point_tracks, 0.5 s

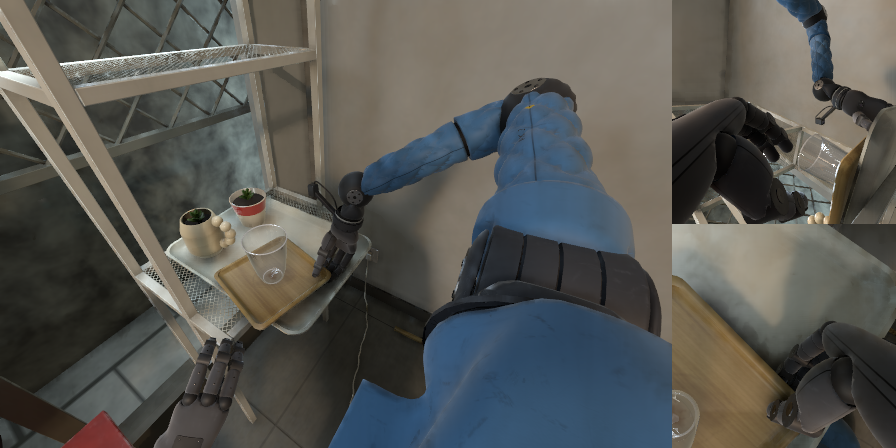R -38 111 630, -52 86 0, 34 20 92, 9, tips 16 32 124, 25 60 124, 6 55 125, -13 54 122. L -182 223 440, -6 -53 84, -47 76 44, 44, tips 17 -16 123, 26 -77 125, 6 -77 124, -15 -77 121. Camera 1209, 0 -78 -62
0: (345.2, 226.6, 0.631)
1: (316.5, 269.7, 0.617)
2: (321.3, 270.2, 0.644)
3: (0.016, 0.032, 0.124)
4: (0.025, 0.060, 0.124)
5: (0.006, 0.055, 0.125)
6: (-0.013, 0.054, 0.122)
10: (197.8, 449.3, 0.338)
11: (219.3, 368.5, 0.454)
12: (230.6, 347.7, 0.426)
13: (0.017, -0.016, 0.123)
14: (0.026, -0.077, 0.125)
15: (0.006, -0.077, 0.124)
16: (-0.015, -0.077, 0.121)

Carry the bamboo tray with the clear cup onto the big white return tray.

0: (347.8, 223.1, 0.640)
1: (321.3, 266.4, 0.630)
2: (324.4, 266.7, 0.648)
3: (0.016, 0.038, 0.122)
4: (0.025, 0.057, 0.123)
5: (0.006, 0.051, 0.123)
6: (-0.013, 0.050, 0.120)
10: (197.9, 449.3, 0.338)
11: (219.4, 368.4, 0.454)
12: (230.7, 347.7, 0.426)
14: (0.027, -0.077, 0.125)
15: (0.006, -0.077, 0.125)
